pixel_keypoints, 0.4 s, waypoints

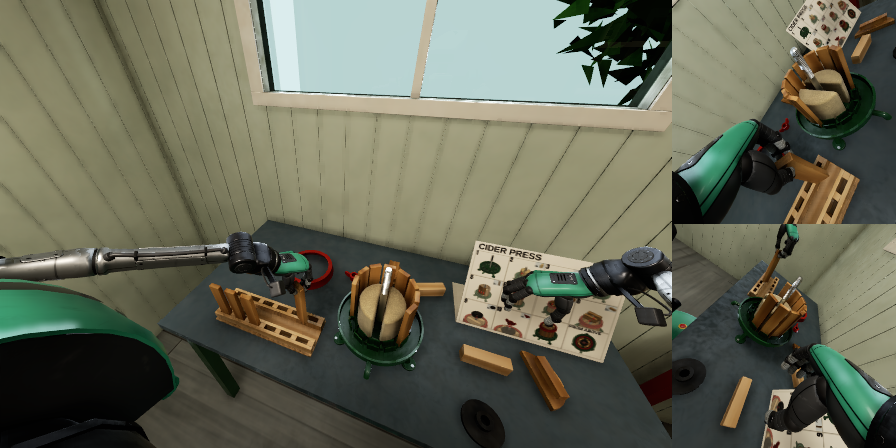R 466 214 554, 0 81 59, -86 -30 41, 65, tips 15 6 124, 21 87 126, 4 87 126, -13 87 122, -27 89 109. L -100 172 614, -2 78 63, -76 40 -51, 9, tips 15 -34 124, 24 -58 125, 5 -57 126, -10 -42 56, -22 -41 51. Base. Camera 770, 0 -81 -58

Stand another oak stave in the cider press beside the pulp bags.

R717581500710641503671620498t500500500m500500500r500501500l500500500 L502558458498601480505599463t502478491i498510497m500511495r500501500l501501500 B500500500
